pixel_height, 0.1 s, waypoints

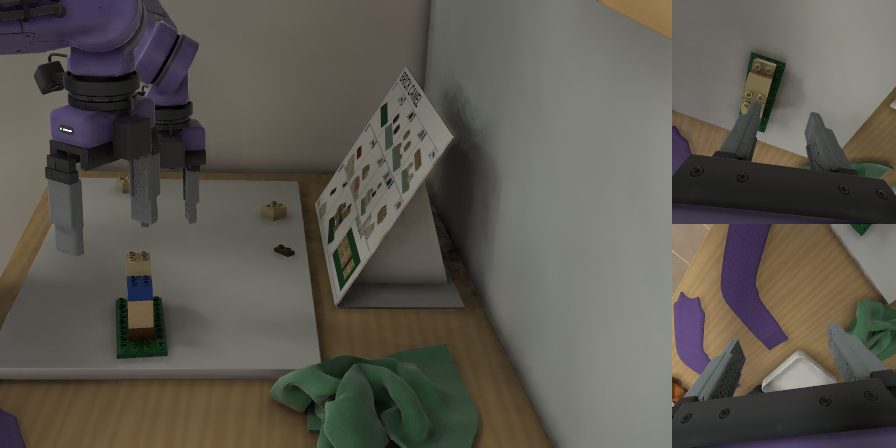R -207 381 942, 0 100 0, 53 0 85, 94. L -202 499 1280, 0 100 0, 95 0 32, 51. Base. Camera 662, 2 37 93, 100 -5 0

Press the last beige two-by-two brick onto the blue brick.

R108223281500499501500 L186202158500492500500 B500500500
